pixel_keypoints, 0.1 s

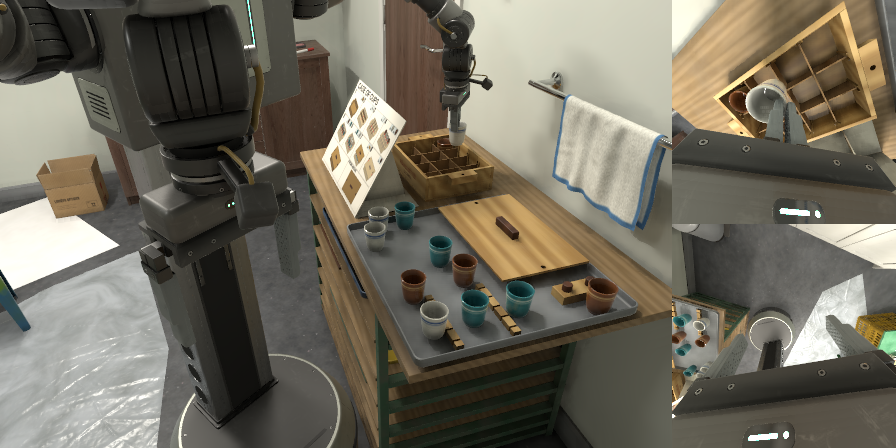R -88 65 450, 7 85 53, -70 42 -58, 110. L 358 -293 1465, 12 79 60, -50 56 -65, 5. Base. Camera 718, -7 -85 -53

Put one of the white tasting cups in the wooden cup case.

R379431499 L617296517615354518617351514 B500500500
